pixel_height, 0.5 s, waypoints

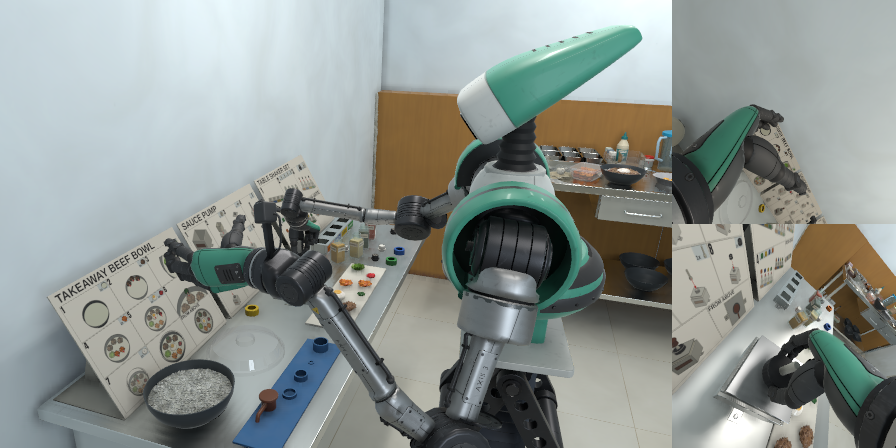R -101 664 1508, -3 100 1, 31 0 95, 46, tips 16 13 124, 24 75 125, 7 75 125, -10 43 56, -22 42 51. L -203 325 813, -34 -10 94, 91 -28 30, 96, tips 15 12 123, 21 -106 124, 4 -106 125, -13 -107 122, -28 -104 102. Base. Camera 797, 0 35 94, 100 -1 0

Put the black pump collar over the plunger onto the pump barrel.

R299253132500546500485t502518497i499490498m500491498r500500500l500500500 L205233471 B500500500
